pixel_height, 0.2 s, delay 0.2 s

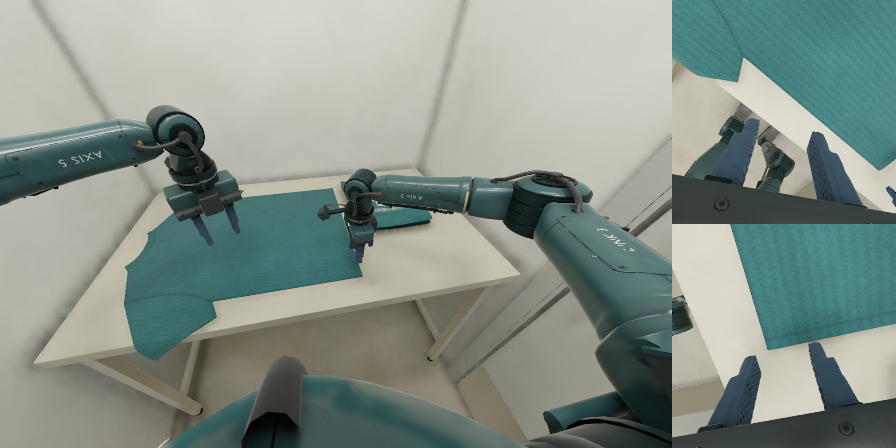R 54 463 418, 0 100 0, -19 0 98, 45. L -239 322 344, 0 100 0, 78 0 63, 45. Base. Head -11 41. Camera 548, 0 65 76, 100 0 0

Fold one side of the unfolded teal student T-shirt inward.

R355253077500500500500 L203256179500466500500
